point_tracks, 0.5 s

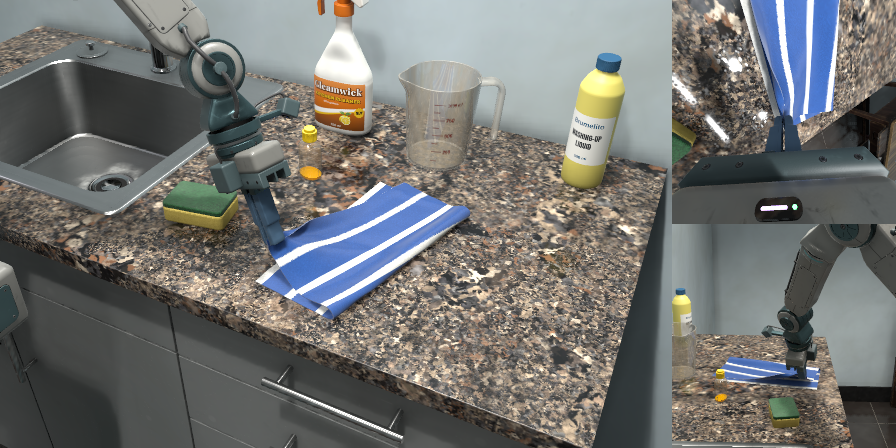R -84 13 941, 31 91 29, 64 2 -77, 2. Camera 614, 0 -81 -59
0: (239.8, 147.7, 0.907)
1: (266.5, 232.9, 0.949)
2: (276.2, 233.5, 0.932)

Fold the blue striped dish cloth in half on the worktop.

0: (225.6, 161.9, 0.891)
1: (255.5, 246.7, 0.936)
2: (266.1, 246.9, 0.920)
